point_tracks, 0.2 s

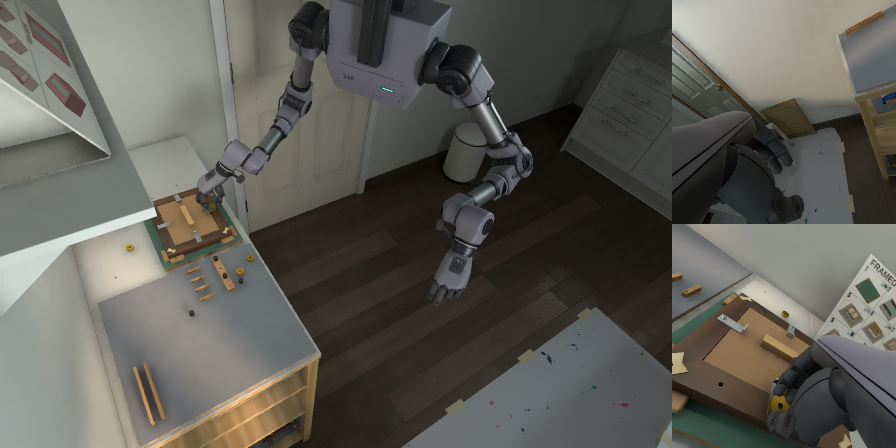R -438 -68 1485, -10 69 72, -91 23 -35, 17, tips 15 30 124, 22 62 126, 5 62 125, -12 42 56, -28 40 51. L 274 185 1139, -9 68 73, 47 -62 63, 34, tips 15 -23 124, 23 -71 125, 5 -71 125, -11 -40 66, -27 -38 60. Base. Camera 1142, 8 -67 -73
0: (207.3, 178.0, 1.399)
1: (216.7, 202.8, 1.492)
2: (206.1, 205.0, 1.479)
3: (0.015, 0.030, 0.124)
4: (0.022, 0.062, 0.126)
5: (0.005, 0.062, 0.125)
6: (-0.012, 0.042, 0.056)
7: (-0.028, 0.040, 0.051)
10: (448.3, 264.2, 1.052)
11: (438.8, 283.8, 1.156)
12: (432.6, 298.1, 1.123)
13: (0.015, -0.023, 0.124)
14: (0.023, -0.071, 0.125)
15: (0.005, -0.071, 0.125)
16: (-0.011, -0.040, 0.066)
17: (-0.027, -0.038, 0.060)
base: (0.000, 0.000, 0.000)

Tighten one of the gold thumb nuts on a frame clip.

0: (207.3, 178.6, 1.398)
1: (214.3, 204.3, 1.487)
2: (208.0, 203.6, 1.486)
3: (0.016, 0.040, 0.122)
4: (0.021, 0.055, 0.123)
5: (0.005, 0.058, 0.123)
6: (-0.012, 0.043, 0.056)
7: (-0.027, 0.039, 0.051)
10: (448.2, 264.3, 1.051)
11: (438.7, 283.8, 1.156)
12: (432.4, 298.2, 1.122)
15: (0.005, -0.071, 0.124)
17: (-0.027, -0.038, 0.059)
